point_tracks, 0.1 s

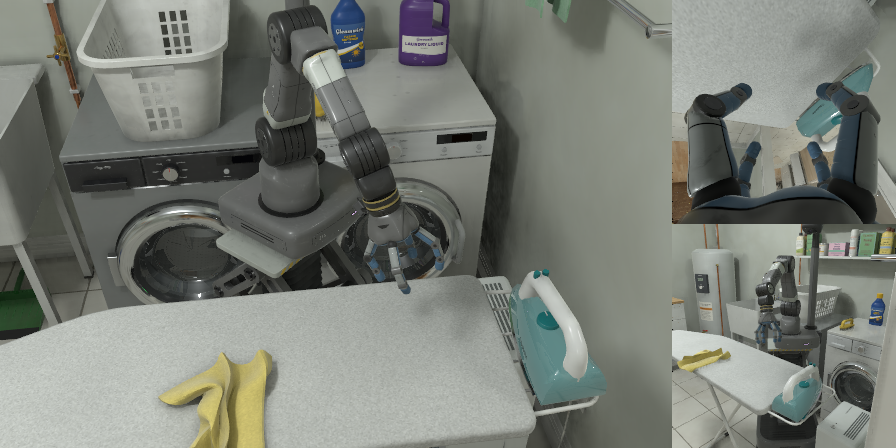R 125 78 1165, 35 83 43, 91 -21 -35, 90, tips 0 -52 123, 52 0 123, 0 52 123, -51 0 123. Camera 1816, -3 -79 -61
0: (385.4, 209.9, 1.113)
1: (378.0, 274.4, 1.184)
2: (438.8, 262.5, 1.145)
3: (0.000, -0.052, 0.123)
4: (0.052, 0.000, 0.123)
5: (0.000, 0.052, 0.123)
6: (-0.051, 0.000, 0.123)

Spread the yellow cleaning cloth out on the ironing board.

0: (372.3, 211.7, 1.122)
1: (364.3, 274.5, 1.195)
2: (423.0, 269.4, 1.144)
5: (0.000, 0.051, 0.123)
